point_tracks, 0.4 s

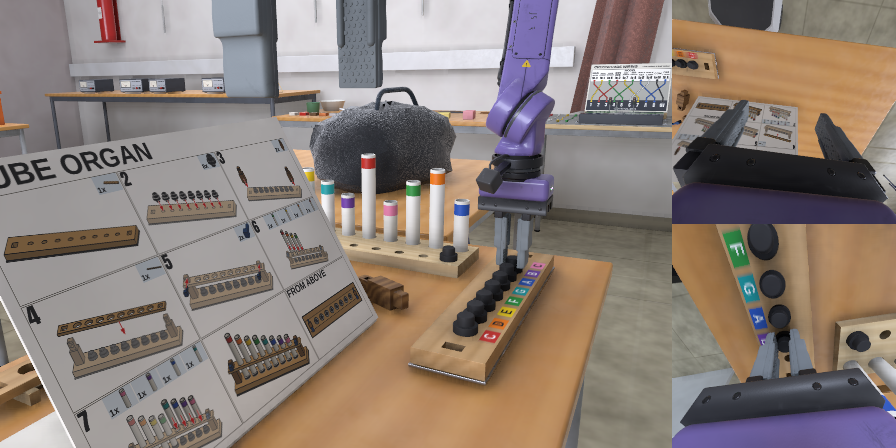R 261 48 847, 4 96 28, -87 -11 48, 19. L -13 -87 327, 3 96 27, -56 24 -80, 94. Base. Camera 330, -2 -96 -27
0: (515.5, 176.0, 0.813)
1: (524.9, 257.5, 0.838)
2: (498.0, 253.9, 0.857)
10: (302.6, -171.4, 0.295)
11: (243.3, 72.6, 0.282)
12: (363.2, 67.7, 0.372)
base: (0.000, 0.000, 0.000)

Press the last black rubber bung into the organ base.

0: (514.3, 175.9, 0.815)
1: (528.9, 257.9, 0.836)
2: (491.9, 252.9, 0.862)
10: (302.2, -170.2, 0.295)
11: (243.1, 73.5, 0.282)
12: (362.9, 68.4, 0.373)
